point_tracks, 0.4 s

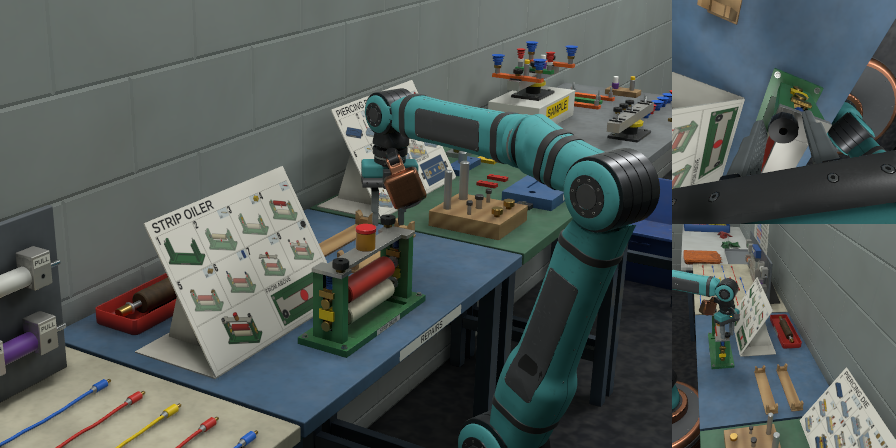R 106 -11 2179, -1 94 34, 100 0 4, 41. Base. Camera 1724, 0 -94 -34
0: (388.9, 161.0, 2.138)
1: (372.4, 217.6, 2.178)
2: (402.1, 217.5, 2.180)
base: (0.000, 0.000, 0.000)

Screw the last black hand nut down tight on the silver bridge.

0: (388.0, 161.1, 2.139)
1: (373.4, 219.6, 2.168)
2: (400.1, 215.7, 2.191)
